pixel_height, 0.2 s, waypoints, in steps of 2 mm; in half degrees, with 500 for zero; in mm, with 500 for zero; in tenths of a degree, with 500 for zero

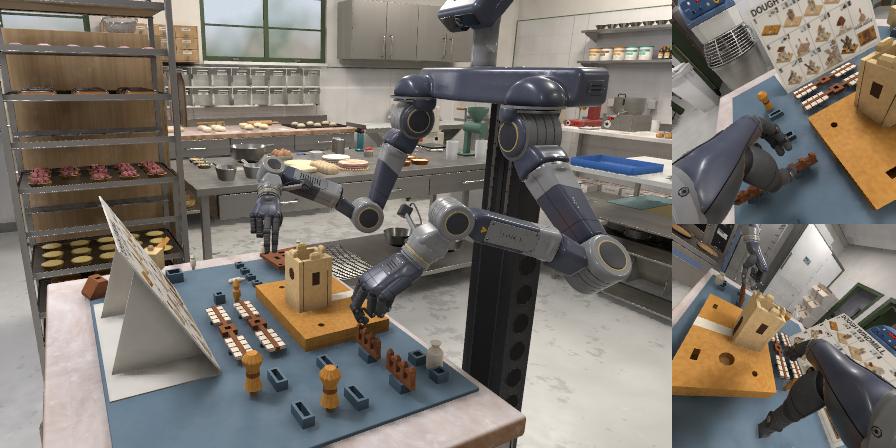R -155 426 1222, 1 95 -31, 5 -31 -95, 96, tips 15 -12 123, 23 106 124, 6 106 125, -10 40 66, -21 39 60. L 75 440 886, -12 97 23, 91 1 42, 22, tips 15 -28 124, 24 -65 125, 6 -65 125, -10 -40 66, -22 -39 60. Base. Camera 1448, 0 28 96, 100 -1 0

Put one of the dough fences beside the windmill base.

R272247511t500500500i500500500r500500500l500500500 L373316502500495499499t500499500i500500500m500500500r500500500l500500500 B500500500
